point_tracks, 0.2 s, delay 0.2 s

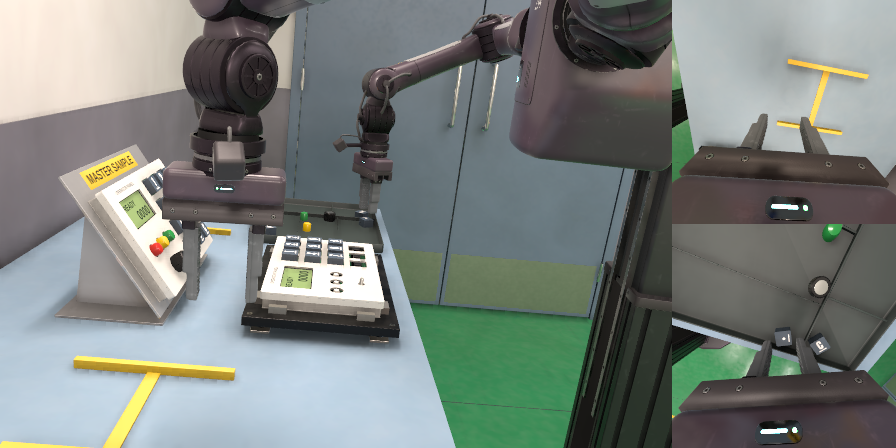R 77 -43 1367, -8 96 28, -42 -28 86, 35. L -114 63 574, -9 96 27, -99 -6 -12, 46. Base. Camera 378, 9 -96 -27
0: (372.3, 155.1, 1.334)
1: (372.7, 208.0, 1.343)
2: (361.9, 202.1, 1.390)
10: (226.2, 168.1, 0.541)
11: (187.6, 284.3, 0.570)
12: (254.8, 287.6, 0.578)
base: (0.000, 0.000, 0.000)

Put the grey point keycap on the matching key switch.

0: (372.1, 155.9, 1.333)
1: (372.4, 208.8, 1.343)
2: (361.6, 202.8, 1.390)
10: (226.4, 168.4, 0.541)
11: (187.8, 284.7, 0.570)
12: (255.0, 287.9, 0.578)
